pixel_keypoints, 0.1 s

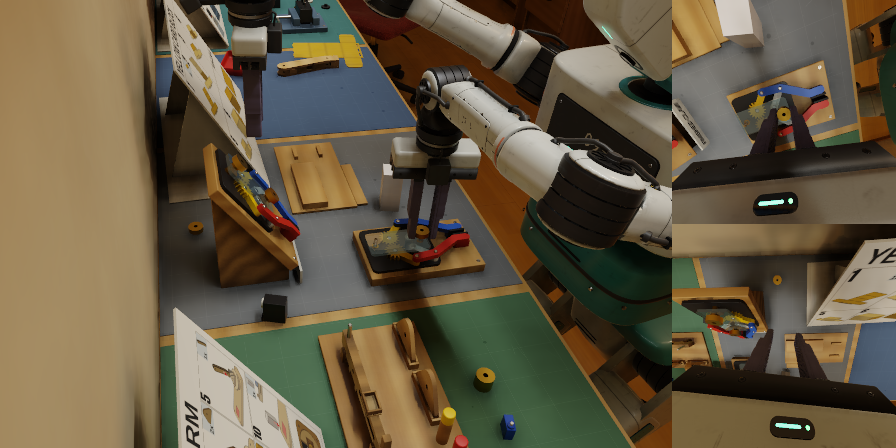R -132 -166 973, -5 77 63, -6 -64 77, 40. L 145 9 1011, -4 77 63, 100 1 6, 24. Base. Camera 700, 5 -77 -64

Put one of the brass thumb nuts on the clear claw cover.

R415240500 L594418501595510496573503505 B500500500
